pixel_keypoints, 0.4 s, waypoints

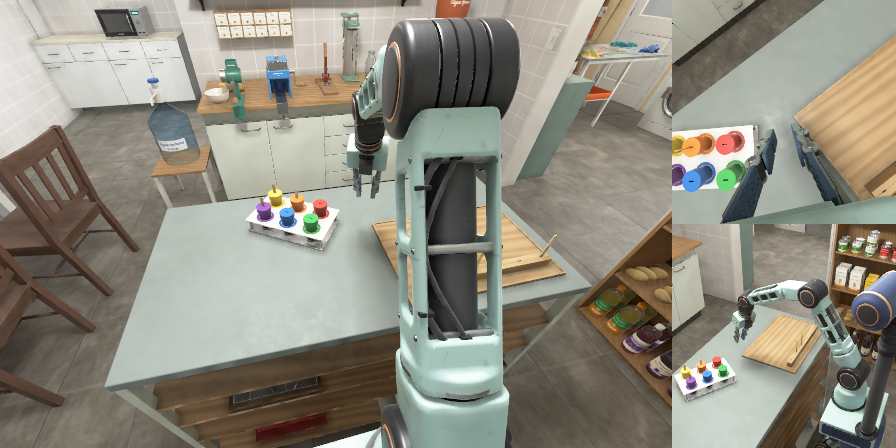R 86 -96 821, 6 50 87, 98 12 -14, 28. Base. Camera 643, 0 -74 -67

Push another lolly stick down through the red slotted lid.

R593414457574459457591460462 B500500500
